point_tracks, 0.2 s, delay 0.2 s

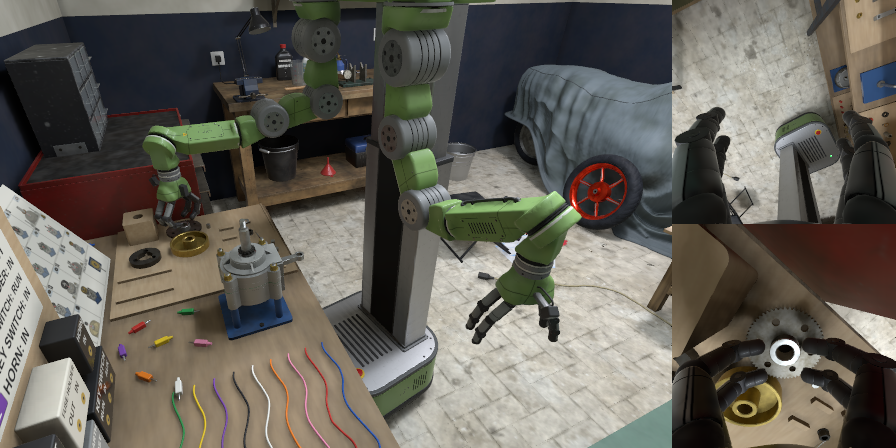R -471 -5 1177, 1 85 52, 45 -47 76, 36, tips 18 -26 130, 18 26 131, -18 26 131, -18 -26 131. L 344 208 756, 1 85 52, -100 2 -2, 126, tips 18 74 147, 18 -74 147, -18 -74 147, -18 74 147. Base. Camera 645, -1 -85 -52
0: (171.9, 186.0, 1.115)
1: (174.1, 225.8, 1.156)
2: (187.8, 217.3, 1.199)
3: (0.018, -0.026, 0.130)
4: (0.018, 0.026, 0.131)
5: (-0.018, 0.026, 0.131)
6: (-0.018, -0.026, 0.131)
10: (525.6, 281.6, 0.694)
11: (473.5, 330.0, 0.754)
12: (547.1, 327.9, 0.758)
13: (0.018, 0.074, 0.147)
14: (0.018, -0.074, 0.147)
15: (-0.018, -0.074, 0.147)
16: (-0.018, 0.074, 0.147)
base: (0.000, 0.000, 0.000)

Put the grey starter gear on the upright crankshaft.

0: (174.4, 193.2, 1.128)
1: (176.5, 232.2, 1.170)
2: (189.9, 223.6, 1.212)
10: (525.4, 281.4, 0.694)
11: (473.4, 330.0, 0.754)
12: (546.9, 327.8, 0.758)
